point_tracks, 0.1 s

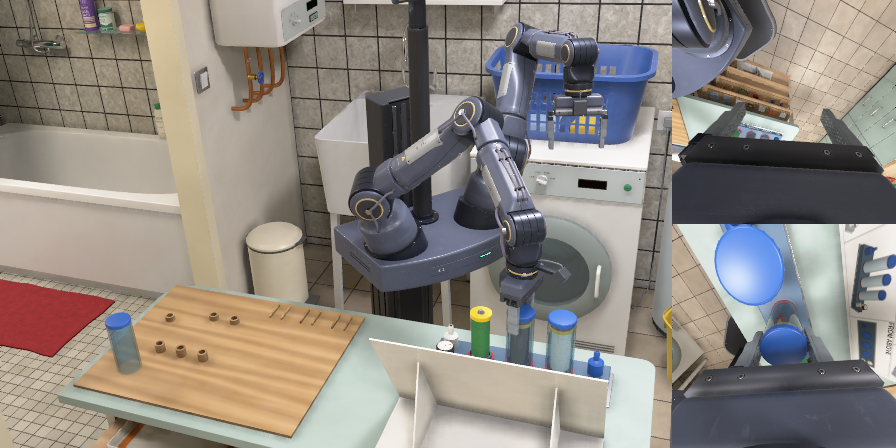R 392 205 1641, 8 88 47, -60 42 -69, 58. L 598 -200 1928, 5 96 28, 99 -1 -14, 110. Base. Camera 1125, -8 -88 -47
0: (521.7, 271.5, 1.585)
1: (527.4, 310.6, 1.668)
2: (511.6, 328.9, 1.615)
10: (576.9, 94.4, 1.894)
11: (602.3, 142.1, 1.919)
12: (548.3, 143.4, 1.937)
base: (0.000, 0.000, 0.000)

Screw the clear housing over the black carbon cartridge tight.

0: (521.4, 271.6, 1.586)
1: (528.6, 309.3, 1.673)
2: (509.5, 330.4, 1.612)
10: (576.9, 94.4, 1.894)
11: (602.3, 142.1, 1.918)
12: (548.3, 143.5, 1.937)
